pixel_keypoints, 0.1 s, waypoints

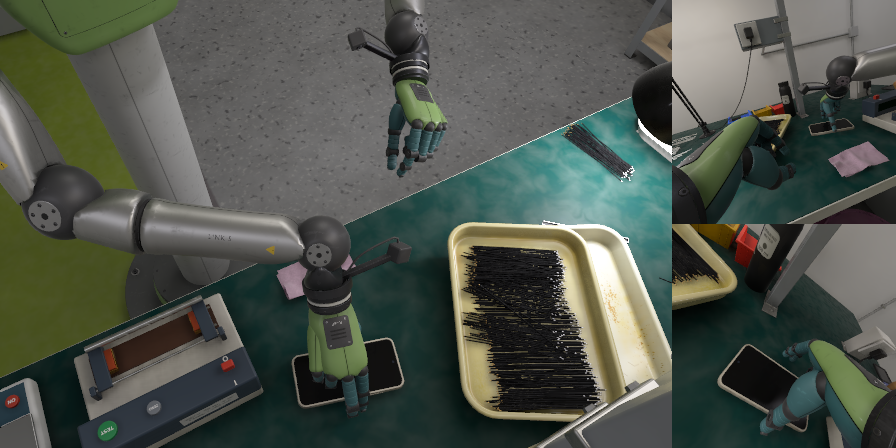R 17 215 755, -1 55 84, 22 82 -53, 96, tips 15 -11 124, 24 104 125, 6 104 125, -9 40 66, -21 40 60. L 101 -96 833, -25 89 37, -44 -45 78, 6, tips 15 -32 124, 16 -61 125, 6 -44 74, -10 -40 66, -21 -39 60. Camera 783, 2 -53 -85

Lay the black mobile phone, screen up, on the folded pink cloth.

R513674511501662509520773510t500500500i500500500m500500500r500500500l500500500 L583304501555407503564417498t499500499i499500499m500500499r500500500l500499499
